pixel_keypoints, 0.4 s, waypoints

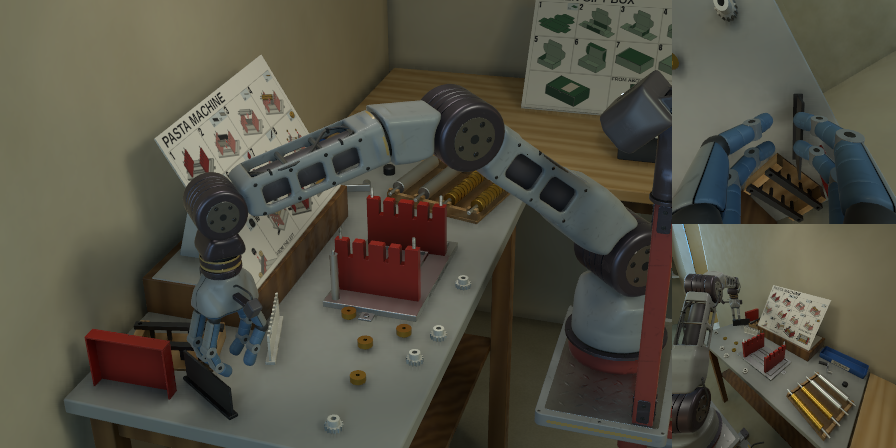R -157 197 1568, 4 89 46, -78 31 -54, 22, tips 18 -20 147, 18 19 147, -18 19 147, -18 -19 146. Base. Camera 976, -5 -89 -46

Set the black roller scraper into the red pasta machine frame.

R365588507384683507360699507t500500500i500500500m500500500r500500500
